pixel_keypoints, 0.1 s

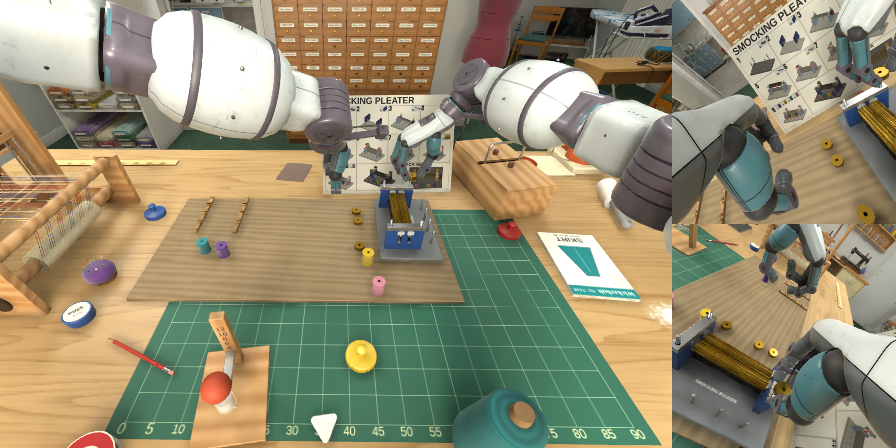R 210 -140 827, 1 75 66, -100 -1 2, 18, tips 22 39 153, 34 76 155, 9 77 155. L -2 -98 745, -1 75 66, 6 66 -75, 14, tips 24 -34 133, 26 -82 135, 9 -55 93. Base. Head 0 41. Camera 584, 0 -75 -66

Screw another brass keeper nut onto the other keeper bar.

R582364508578425507571425507t501511498i499495499m499494497 L498371500499446497498432504t500500500i500500500m500500500 B500500500 E500501
